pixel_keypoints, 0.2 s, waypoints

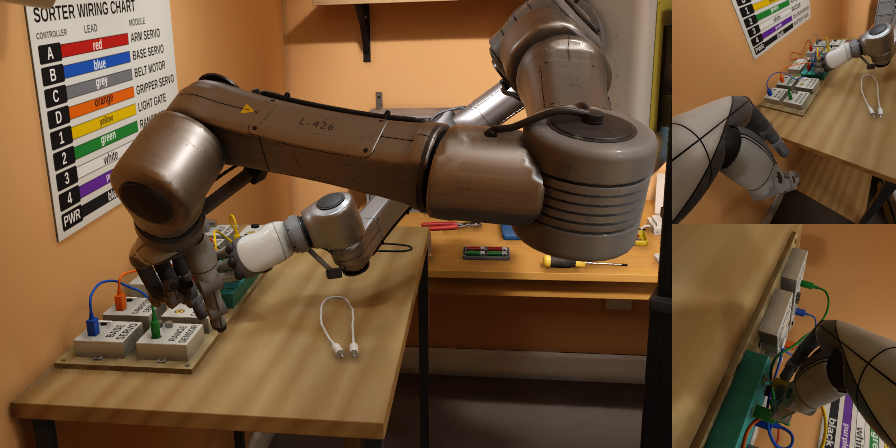R -205 88 1434, -74 28 61, -57 22 -79, 0, tips 18 40 122, 19 62 123, 7 49 67, -11 47 60. L -138 96 900, 30 83 47, 62 20 -76, 10, tips 15 -32 134, 16 -70 135, 7 -47 80, -11 -43 71. Base. Camera 545, -4 -96 -28

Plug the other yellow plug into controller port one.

R428550501385575501377579501t503526488i505477485m500500499r500500500 L328493500380637498364624502t500500500i500500500m500501500r500500501 B500500500
